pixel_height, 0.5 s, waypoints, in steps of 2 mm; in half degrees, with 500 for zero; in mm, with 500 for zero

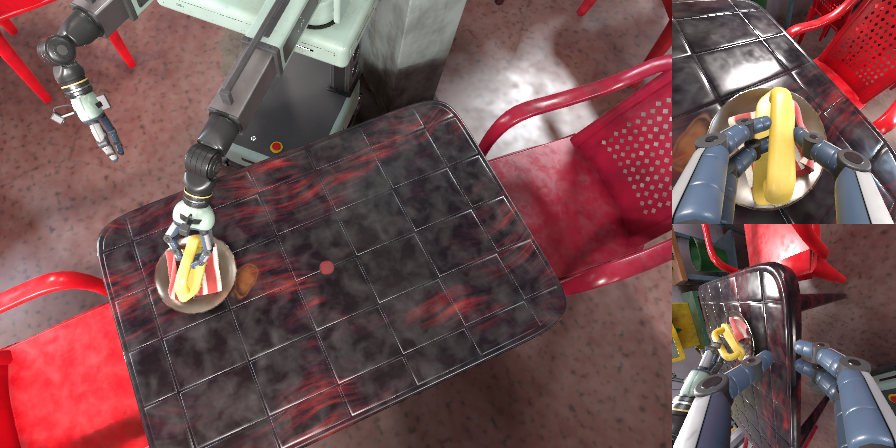R -533 1017 547, 27 75 -60, -31 66 68, 22, tips 0 -20 146, 12 19 147, -12 19 147. L -339 1051 295, -28 72 -64, -96 -16 24, 17, tips 0 16 145, 12 -21 147, -12 -14 146. Camera 1860, 0 94 34, 100 0 0

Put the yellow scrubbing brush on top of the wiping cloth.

R113152421500500500501t500500500i500501500m500500500 L183253417500500500484t500486495i500516495m500509497
